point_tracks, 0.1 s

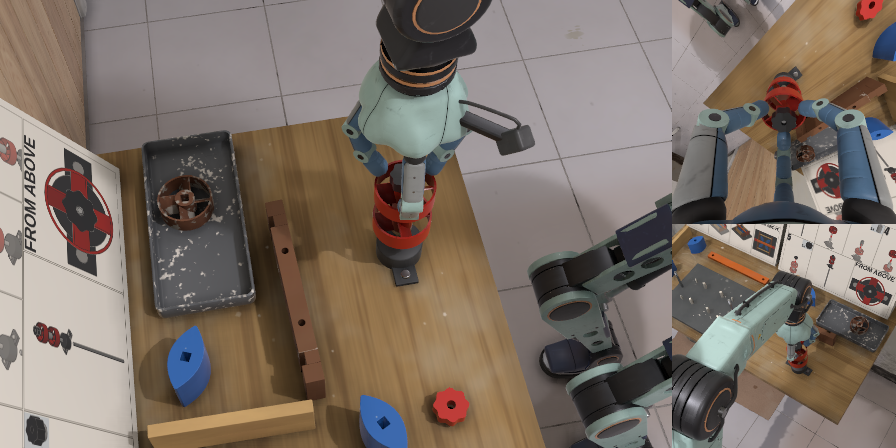R 65 -44 820, 1 51 86, -86 44 -25, 40, tips 0 -28 146, 24 14 147, -24 14 147. Base. Camera 1684, -1 -51 -86
0: (413.9, 91.6, 0.717)
1: (432.6, 161.5, 0.827)
2: (377.6, 189.0, 0.812)
3: (0.000, -0.028, 0.146)
4: (0.024, 0.014, 0.147)
5: (-0.024, 0.014, 0.147)
base: (0.000, 0.000, 0.000)

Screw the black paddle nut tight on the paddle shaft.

0: (413.9, 91.7, 0.717)
1: (428.8, 163.5, 0.826)
2: (381.4, 187.1, 0.813)
3: (0.000, -0.024, 0.146)
4: (0.020, 0.012, 0.147)
5: (-0.019, 0.012, 0.147)
